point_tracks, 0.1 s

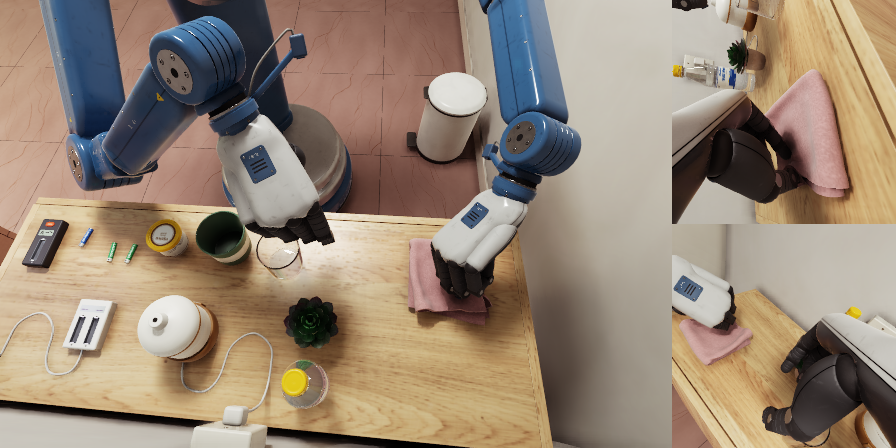R -30 -16 570, 28 33 90, 34 84 -42, 38, tips 21 26 176, 22 107 178, 9 62 106, -14 57 94, -30 56 85. L 250 117 643, 28 81 51, 93 -36 6, 5, tips 21 -47 177, 22 -86 178, 9 -61 105, -14 -57 94, -30 -56 85. Camera 671, -4 -44 -90
0: (287.7, 181.7, 0.462)
1: (311.7, 199.2, 0.582)
2: (322.8, 228.1, 0.558)
3: (0.021, 0.026, 0.176)
4: (0.022, 0.107, 0.178)
5: (0.009, 0.062, 0.106)
6: (-0.014, 0.057, 0.094)
7: (-0.030, 0.056, 0.085)
10: (461.8, 234.5, 0.582)
11: (474.0, 282.7, 0.644)
12: (461.7, 287.7, 0.643)
13: (0.021, -0.047, 0.177)
14: (0.022, -0.086, 0.178)
15: (0.009, -0.061, 0.105)
16: (-0.014, -0.057, 0.094)
17: (-0.030, -0.056, 0.085)

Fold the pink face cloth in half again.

0: (287.8, 181.9, 0.462)
1: (311.8, 199.2, 0.582)
2: (322.9, 228.2, 0.558)
5: (0.009, 0.061, 0.105)
7: (-0.030, 0.056, 0.084)
10: (460.2, 235.7, 0.583)
11: (470.6, 284.3, 0.645)
12: (460.8, 288.3, 0.644)
13: (0.021, -0.052, 0.177)
14: (0.023, -0.080, 0.178)
15: (0.009, -0.061, 0.106)
16: (-0.014, -0.058, 0.094)
17: (-0.029, -0.056, 0.085)
